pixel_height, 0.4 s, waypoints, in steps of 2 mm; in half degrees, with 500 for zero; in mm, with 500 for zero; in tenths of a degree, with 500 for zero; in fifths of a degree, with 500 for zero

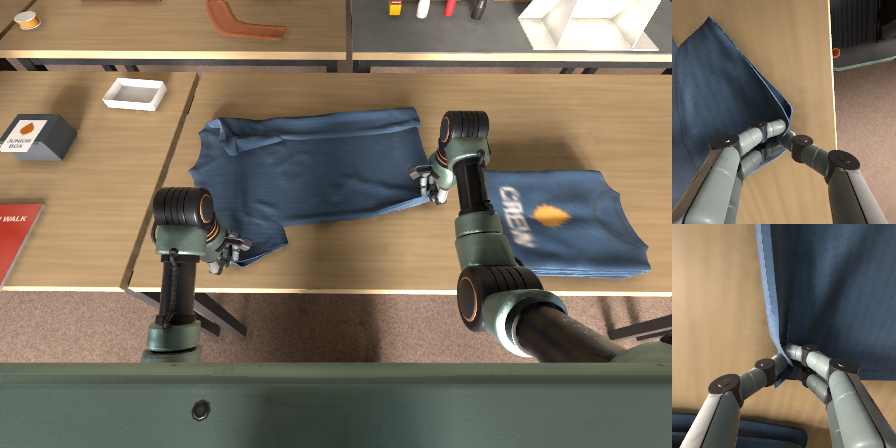R 241 663 464, 0 100 6, -25 -6 97, 0, tips 0 -4 142, 12 7 145, -12 8 145. L -244 662 287, 0 100 6, -24 6 -97, 0, tips 0 4 141, 12 -6 144, -12 -7 145. Base. Head 0 60. Camera 1470, 0 87 50, 100 0 0

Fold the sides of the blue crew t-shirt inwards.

R432201406508507501500t500518490i500484492m500484492 L227259406507498500500t500483490i500514493m500517492 E500500
